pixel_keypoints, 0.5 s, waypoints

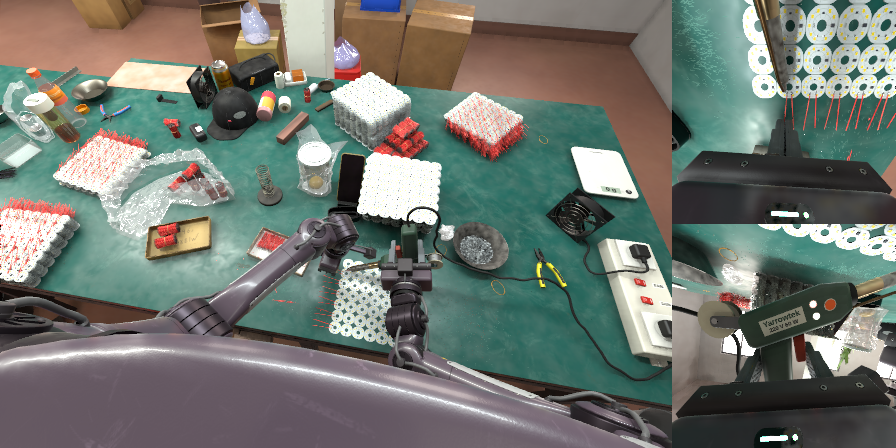R 178 55 758, 17 -69 70, -96 4 28, 54. L -20 118 864, -15 48 87, -30 81 -50, 0. Base. Head 12 58. Camera 1567, 0 -53 -85

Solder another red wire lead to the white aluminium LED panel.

R568591500582532501555533498 L498535502491564504492558499 B500500500 E500500
